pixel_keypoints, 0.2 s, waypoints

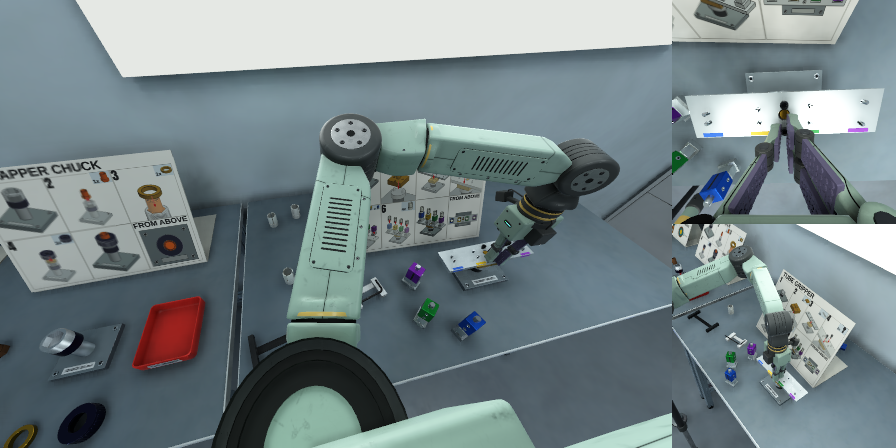R 382 75 538, 0 67 74, 98 -13 12, 6. Base. Head -12 48. Camera 544, 0 -67 -74

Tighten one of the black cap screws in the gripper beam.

R688494501652543507660545495 B500500500 E500500
